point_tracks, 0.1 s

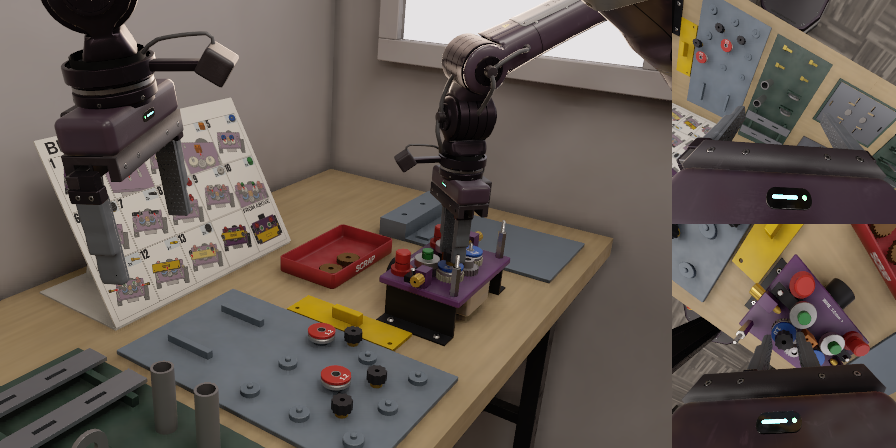R 179 39 1062, -3 93 38, -24 -37 90, 34. L -162 8 597, 8 88 46, -23 46 -86, 110. Base. Camera 541, 3 -93 -38
0: (459.7, 174.1, 1.017)
1: (458.7, 255.8, 1.037)
2: (445.0, 241.5, 1.086)
10: (116.2, 97.2, 0.541)
11: (109.0, 271.2, 0.541)
12: (178.9, 199.0, 0.652)
base: (0.000, 0.000, 0.000)

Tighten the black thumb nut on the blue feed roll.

0: (459.5, 174.6, 1.017)
1: (465.8, 254.8, 1.044)
2: (438.2, 243.3, 1.081)
10: (116.1, 96.6, 0.542)
11: (109.1, 270.6, 0.541)
12: (179.0, 198.4, 0.652)
